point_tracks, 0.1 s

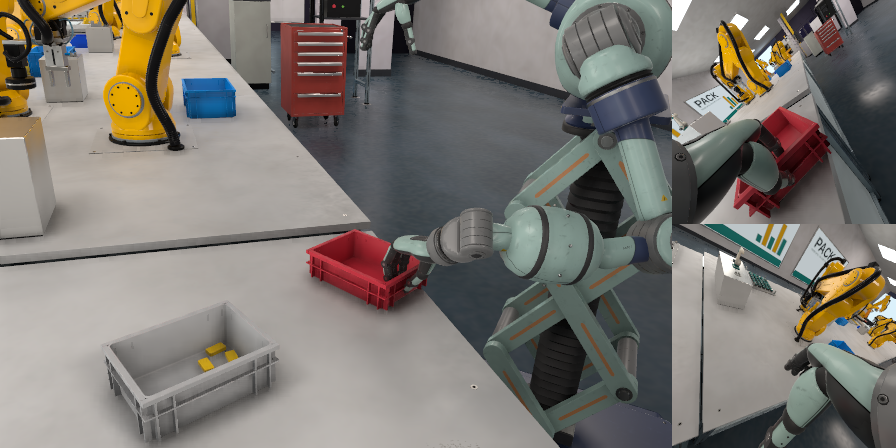R 117 -397 1237, -3 91 40, -88 -22 42, 96, tips 15 -12 123, 21 106 124, 4 106 125, -13 107 122. L 127 112 1036, -24 81 53, 54 57 -62, 0, tips 17 -39 124, 22 -55 124, 4 -51 125, -12 -49 119. Camera 549, 3 -91 -40
0: (391.2, -11.9, 1.189)
1: (411.5, 48.3, 1.213)
2: (363.9, 44.0, 1.261)
3: (0.015, -0.012, 0.123)
4: (0.021, 0.106, 0.124)
5: (0.004, 0.106, 0.125)
6: (-0.013, 0.107, 0.122)
10: (423.5, 231.3, 0.972)
11: (406.0, 286.0, 1.030)
12: (399.4, 279.3, 1.042)
13: (0.017, -0.039, 0.124)
14: (0.022, -0.055, 0.124)
15: (0.004, -0.051, 0.125)
16: (-0.012, -0.049, 0.119)

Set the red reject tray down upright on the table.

10: (423.6, 231.4, 0.972)
11: (405.9, 286.0, 1.030)
12: (399.3, 279.3, 1.042)
13: (0.016, -0.039, 0.123)
14: (0.020, -0.057, 0.124)
15: (0.005, -0.051, 0.125)
16: (-0.012, -0.049, 0.118)
